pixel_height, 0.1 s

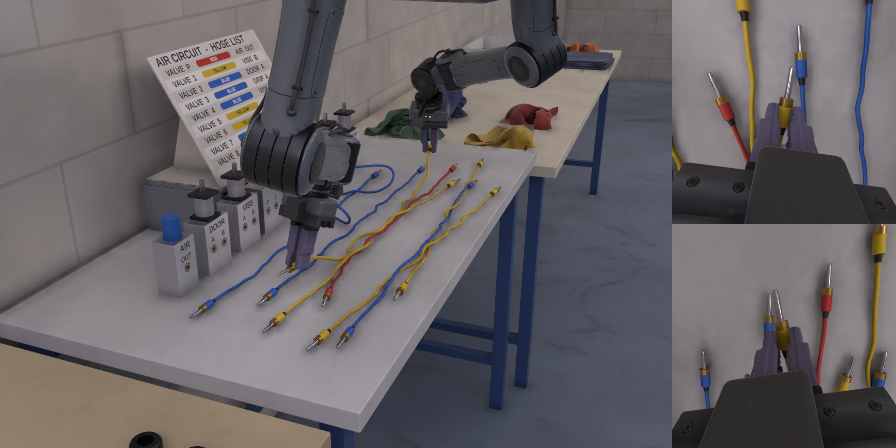R 226 548 1833, 7 94 33, 97 2 -25, 12. L -87 568 1206, -24 95 -22, -75 -3 66, 12. Base. Camera 625, -1 38 92, 100 3 0

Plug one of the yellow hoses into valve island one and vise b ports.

R420143095499482502488 L295251072503516501488 B500500500
